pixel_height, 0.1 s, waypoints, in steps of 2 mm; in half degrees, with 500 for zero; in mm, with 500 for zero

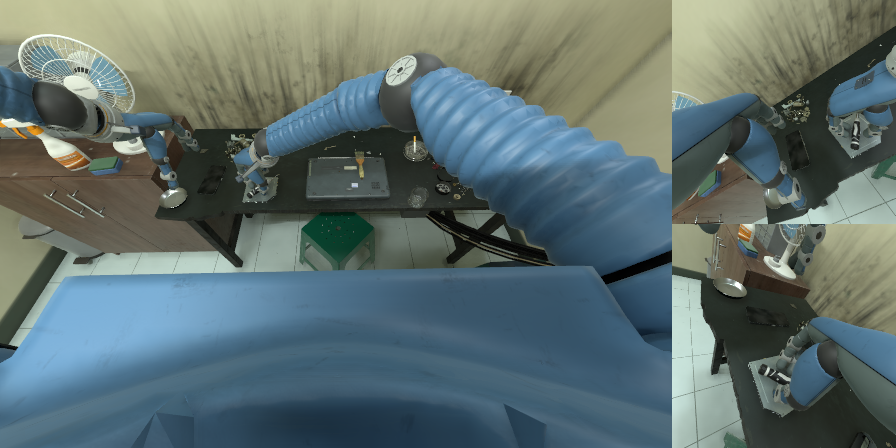R -311 701 598, -2 100 0, -71 -1 70, 36, tips 26 43 198, 42 104 199, 11 104 199, -19 65 104. L -507 531 551, 0 100 0, 2 0 -100, 146, tips 26 11 198, 42 -161 200, 11 -161 200, -18 -64 106. Camera 1487, 0 86 51, 100 -1 0

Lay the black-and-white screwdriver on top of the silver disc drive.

R257185393499499500501t500500500i500500500m500500500r500499502 L180162478500500501499t500500500m500500500r500500500
